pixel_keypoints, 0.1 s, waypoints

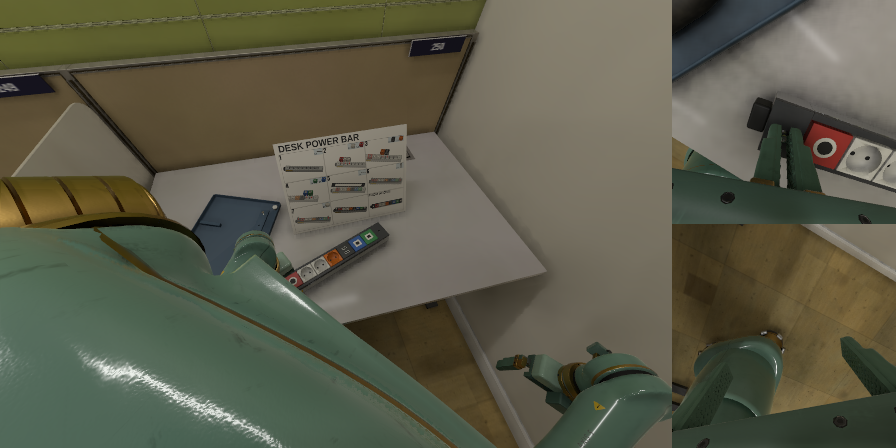R 436 361 507, 0 57 82, 80 50 -35, 110. L -162 177 624, 0 57 82, 76 -53 37, 8. Base. Head 37 56. Camera 1423, 0 -56 -83

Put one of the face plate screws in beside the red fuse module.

R738739500661707500724771501 L430569505444591502439597507 B500500500 E500497
